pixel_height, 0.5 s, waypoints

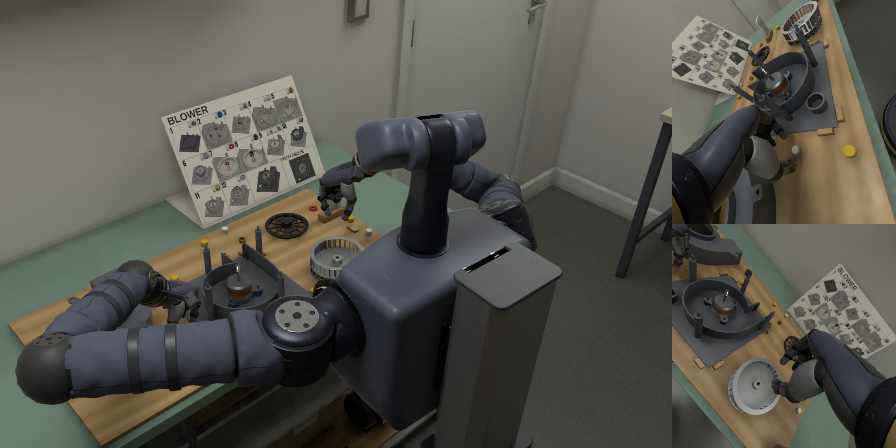R 19 866 1298, 0 100 0, -89 0 46, 14, tips 15 27 124, 16 67 126, 6 44 74, -10 41 66, -21 39 60. L -285 992 1059, 0 100 0, -38 0 -92, 18, tips 15 -24 124, 16 -70 125, 6 -44 74, -10 -40 65, -21 -40 59. Base. Camera 1050, 1 57 82, 100 -2 0

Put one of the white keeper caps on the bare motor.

R336212184500500500499t500500500i500500500m500500500r500500500l500500500 L187336028500500500487t500497501i498503500m500499500r499500501l500501501 B500500500
